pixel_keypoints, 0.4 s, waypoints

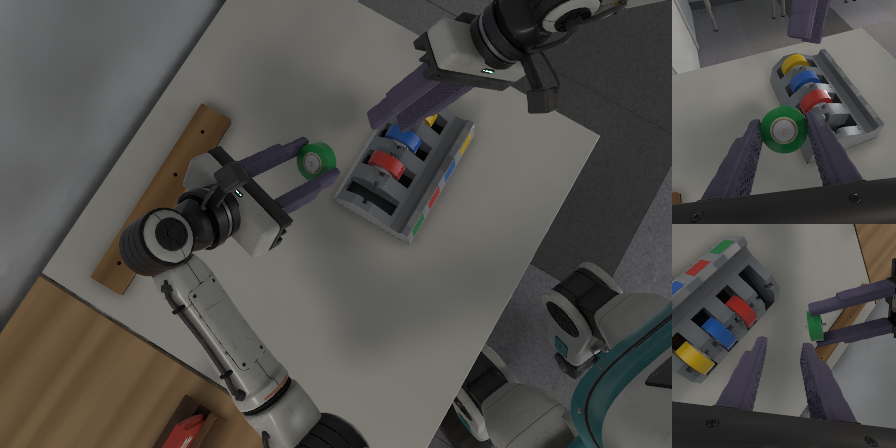R 71 -132 842, -57 36 74, -79 2 -62, 38. L -30 -80 881, 61 -38 69, 69 69 -22, 49. Base. Camera 971, -1 -18 -98

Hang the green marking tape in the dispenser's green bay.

R623245495571330494542340489 L450418510535406495512349488 B500500500
